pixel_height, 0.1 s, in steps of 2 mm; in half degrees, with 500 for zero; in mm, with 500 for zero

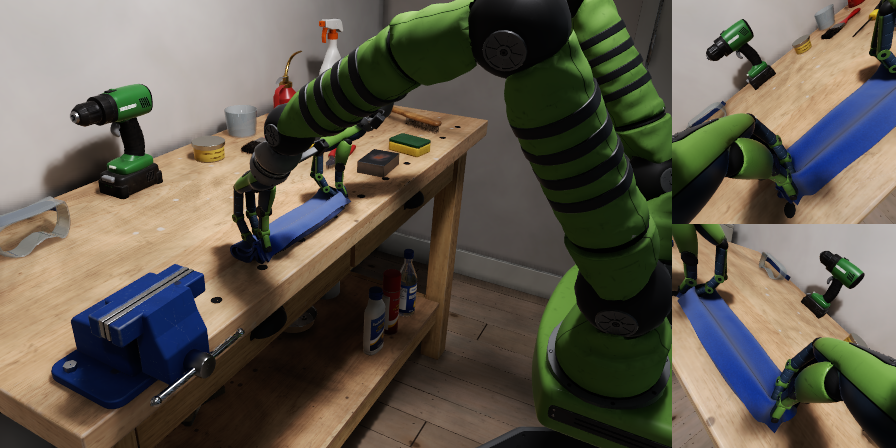R 8 500 1163, 3 100 -1, -99 3 12, 5, tips 15 28 146, 23 48 143, 6 50 143. L -127 500 936, 3 100 -2, 74 -4 -68, 7, tips 14 -27 146, 22 -48 143, 6 -50 144. Camera 1414, 0 45 90, 100 -1 0

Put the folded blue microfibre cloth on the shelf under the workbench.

R339174475500499499495t503532496i496482491m499490495 L262222475500501501493t503468496i496518491m499510495
